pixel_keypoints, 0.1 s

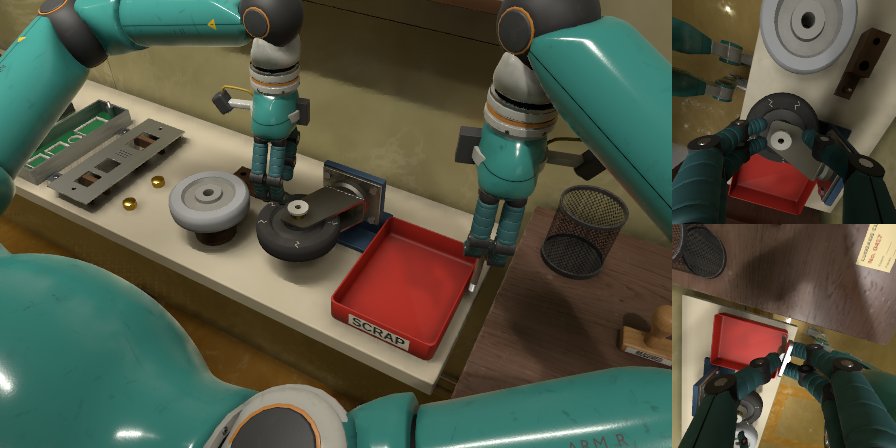R 153 18 562, -2 72 69, -18 68 -71, 2, tips 0 -11 145, 12 13 147, -12 4 145. L -78 -58 755, -3 76 65, 25 -63 74, 37, tips 0 28 145, 12 -26 146, -12 -26 146. Base. Camera 624, 1 -73 -69

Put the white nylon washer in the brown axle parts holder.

R716409459681541463681560468t500515493i500489496m500490495 L454333496464428499450467495t500501500i500498500m500498500 B500500500
